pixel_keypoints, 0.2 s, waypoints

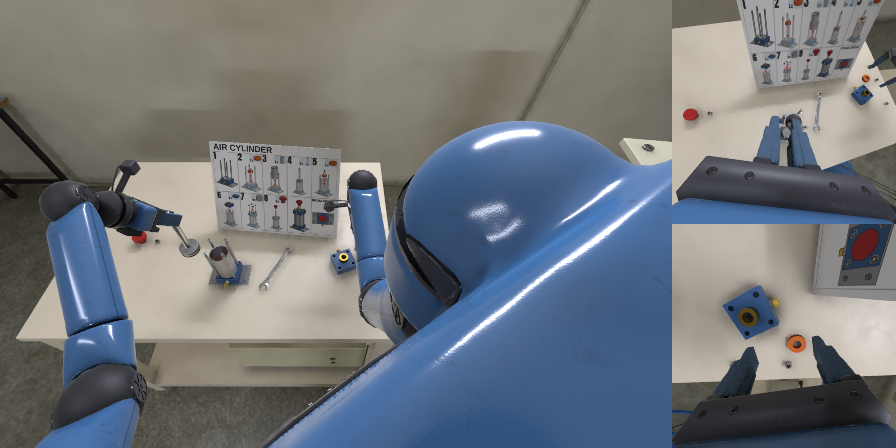R 67 39 975, 0 64 77, -11 -77 63, 76. L -388 -13 730, 24 9 97, 91 33 -25, 15. Base. Head -48 52. Camera 877, 0 -61 -79

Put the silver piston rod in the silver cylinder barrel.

R531477524529532526527495523 L291480498339492501332487495 B500500500 E500500
